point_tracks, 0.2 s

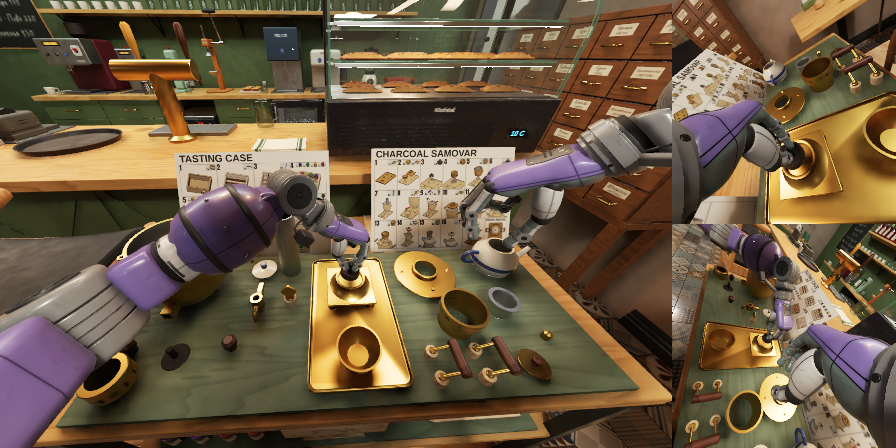R 237 16 339, 0 80 60, -85 -32 42, 31, tips 15 24 124, 24 70 125, 6 70 125, -10 40 67. L 31 91 501, 0 80 60, -95 19 -24, 2, tips 15 -38 124, 24 -56 125, 6 -54 125, -10 -43 56. Base. Head -8 37. Camera 479, 0 -80 -60
0: (534.1, 156.1, 0.267)
1: (511.2, 239.6, 0.328)
2: (472.7, 228.0, 0.350)
3: (0.015, 0.024, 0.124)
4: (0.024, 0.070, 0.125)
5: (0.006, 0.070, 0.125)
6: (-0.010, 0.040, 0.067)
10: (350.7, 220.5, 0.429)
11: (344.1, 264.9, 0.498)
12: (353.2, 262.6, 0.503)
13: (0.015, -0.038, 0.124)
14: (0.024, -0.056, 0.125)
15: (0.006, -0.054, 0.125)
16: (-0.010, -0.043, 0.056)
base: (0.000, 0.000, 0.000)
head: (-0.139, 0.647)

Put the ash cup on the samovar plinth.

0: (533.9, 156.1, 0.267)
1: (511.3, 239.6, 0.328)
2: (472.4, 227.9, 0.350)
3: (0.015, 0.023, 0.125)
10: (349.0, 224.8, 0.436)
11: (344.0, 268.2, 0.505)
12: (352.3, 266.0, 0.510)
13: (0.017, -0.051, 0.120)
14: (0.022, -0.047, 0.122)
15: (0.006, -0.049, 0.122)
16: (-0.010, -0.042, 0.056)
